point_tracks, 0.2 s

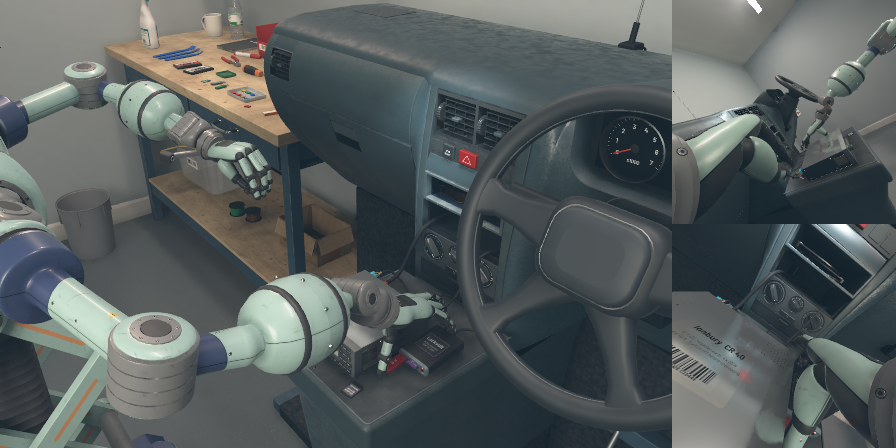R 129 206 1059, 17 80 58, 77 -47 42, 96, tips 3 -29 113, 29 139 100, 1 116 123, -19 116 120. L -160 -61 1227, 52 85 6, -62 33 71, 0, tips 14 -45 123, 22 -52 126, 4 -50 125, -12 -51 122. Camera 713, -2 -87 -49
0: (401.7, 290.9, 0.990)
1: (384.7, 360.8, 1.034)
2: (433.1, 323.5, 1.083)
3: (0.003, -0.029, 0.113)
4: (0.029, 0.139, 0.100)
5: (0.001, 0.116, 0.123)
6: (-0.019, 0.116, 0.120)
10: (223.7, 141.0, 1.219)
11: (252.8, 194.2, 1.234)
12: (258.1, 190.6, 1.220)
13: (0.014, -0.045, 0.123)
14: (0.022, -0.052, 0.126)
15: (0.004, -0.050, 0.125)
16: (-0.012, -0.051, 0.122)

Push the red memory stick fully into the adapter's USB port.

0: (406.0, 291.8, 0.989)
1: (386.3, 362.4, 1.030)
2: (434.5, 326.8, 1.083)
3: (0.001, -0.023, 0.116)
4: (0.028, 0.139, 0.100)
5: (0.002, 0.110, 0.124)
6: (-0.019, 0.108, 0.123)
10: (224.0, 141.0, 1.219)
11: (253.1, 194.3, 1.234)
12: (258.4, 190.7, 1.220)
13: (0.015, -0.048, 0.121)
14: (0.020, -0.046, 0.124)
15: (0.004, -0.048, 0.124)
